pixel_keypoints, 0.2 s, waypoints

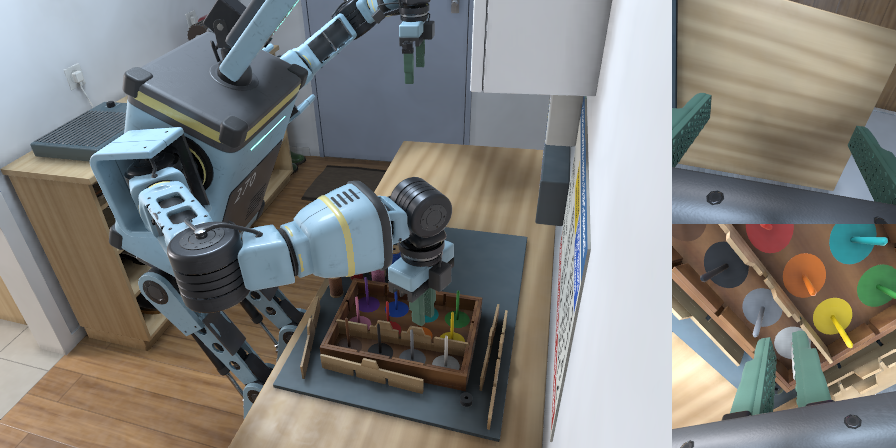R 145 148 915, 11 83 54, 69 -46 56, 15. L 193 -375 1341, 9 83 55, 33 -55 77, 110. Base. Camera 751, -9 -83 -55

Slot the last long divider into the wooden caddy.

R594549490587644492603628488 L577194500 B500500500
